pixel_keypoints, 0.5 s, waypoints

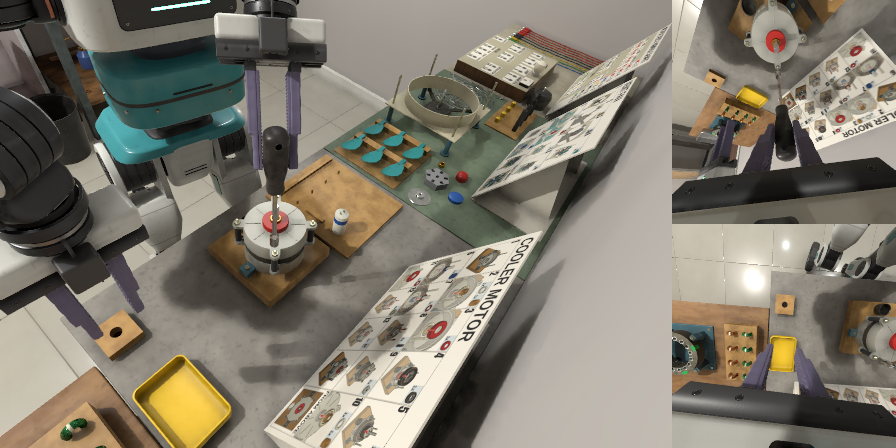R -269 108 458, -13 63 76, 69 -50 53, 39. L -79 -84 495, 0 98 21, 98 -4 21, 33. Base. Camera 654, 13 -63 -76

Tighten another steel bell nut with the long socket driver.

R239547500 L434275523447416517432417530 B500500500
